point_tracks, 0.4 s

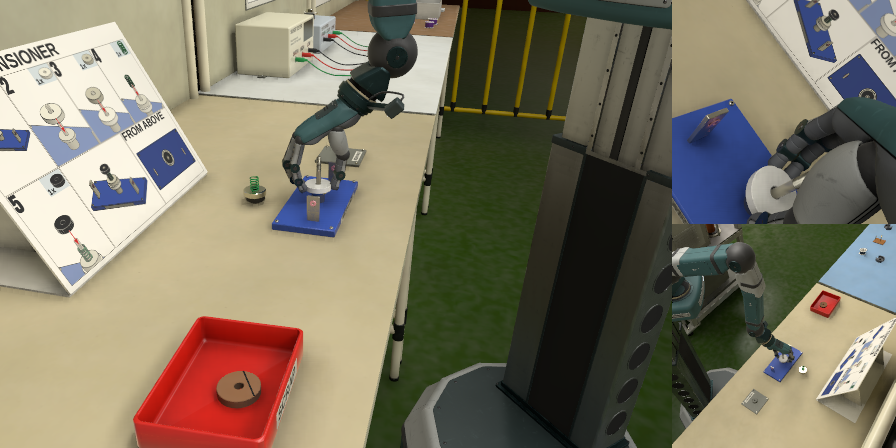R -30 -69 960, -3 89 45, -99 2 -10, 37, tips 15 20 124, 24 71 125, 7 72 125. Base. Camera 424, 3 -89 -46
0: (317.6, 110.1, 0.905)
1: (333.8, 181.1, 0.963)
2: (299.3, 181.6, 0.957)
3: (0.015, 0.020, 0.124)
4: (0.024, 0.071, 0.125)
5: (0.007, 0.072, 0.125)
base: (0.000, 0.000, 0.000)

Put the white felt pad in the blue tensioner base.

0: (317.4, 109.5, 0.905)
1: (336.2, 180.5, 0.963)
2: (296.9, 181.2, 0.956)
3: (0.015, 0.015, 0.124)
4: (0.024, 0.077, 0.125)
5: (0.007, 0.077, 0.125)
